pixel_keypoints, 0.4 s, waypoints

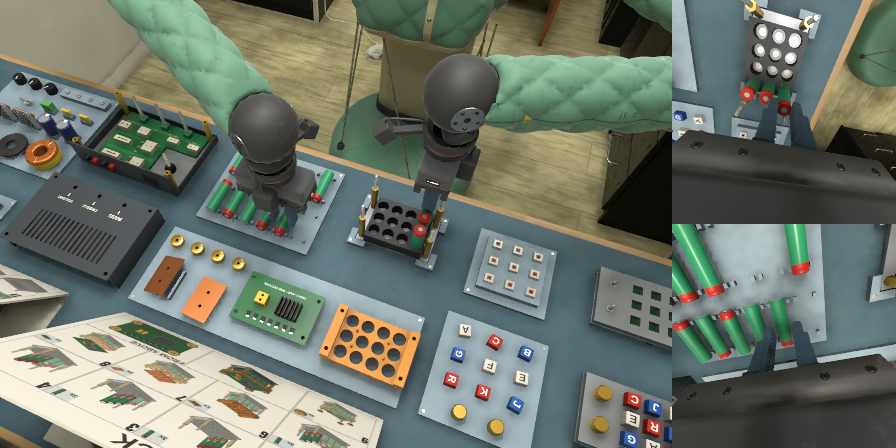R -87 -14 790, 2 52 86, 93 31 -21, 23. L 147 -43 734, 1 52 86, 37 -80 48, 17. Base. Camera 698, -1 -52 -86

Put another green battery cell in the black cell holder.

R439428518 L609380500597449494593465505 B500500500
